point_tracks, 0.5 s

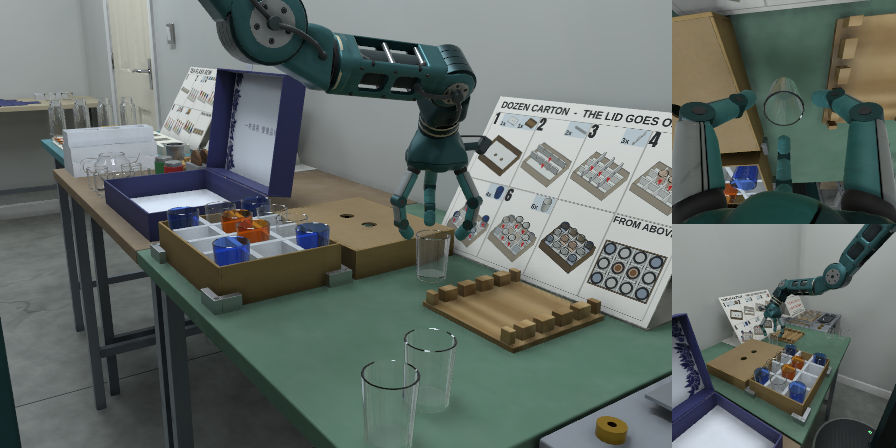R 151 3 975, 0 96 28, -4 28 -96, 74, tips 0 -45 152, 39 23 152, -39 23 152. Base. Camera 363, 0 -96 -28
0: (435.5, 148.4, 0.941)
1: (428.7, 216.9, 1.019)
2: (435.5, 233.8, 0.930)
3: (0.000, -0.045, 0.152)
4: (0.039, 0.023, 0.152)
5: (-0.039, 0.023, 0.152)
base: (0.000, 0.000, 0.000)

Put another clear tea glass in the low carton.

0: (434.7, 158.9, 0.945)
1: (428.1, 226.3, 1.023)
2: (434.8, 244.2, 0.933)
4: (0.040, 0.022, 0.153)
